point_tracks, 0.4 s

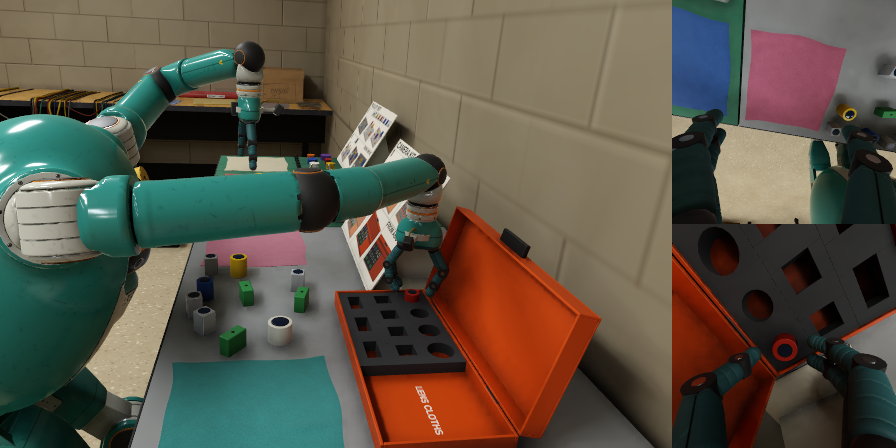R 156 125 1046, -5 94 34, -92 -17 34, 50, tips 0 -34 145, 12 33 146, -12 33 147. L -214 -165 1280, -6 94 34, 27 34 -90, 126, tips 0 75 145, 12 -74 147, -12 -74 147. Base. Camera 518, 5 -94 -34
0: (418.8, 229.3, 1.005)
1: (429.7, 288.8, 1.033)
2: (395.7, 281.4, 1.058)
3: (0.000, -0.034, 0.145)
4: (0.012, 0.033, 0.146)
5: (-0.012, 0.033, 0.147)
10: (248.3, 106.6, 1.239)
11: (252.0, 163.0, 1.214)
12: (244.7, 149.7, 1.345)
13: (0.000, 0.075, 0.145)
14: (0.012, -0.074, 0.147)
15: (-0.012, -0.074, 0.147)
base: (0.000, 0.000, 0.000)

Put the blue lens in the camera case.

0: (417.0, 212.9, 0.991)
1: (428.4, 273.8, 1.019)
2: (393.2, 266.3, 1.044)
3: (0.000, -0.035, 0.145)
4: (0.012, 0.034, 0.146)
5: (-0.012, 0.034, 0.147)
10: (248.4, 106.6, 1.239)
11: (252.1, 163.0, 1.214)
12: (244.8, 149.7, 1.345)
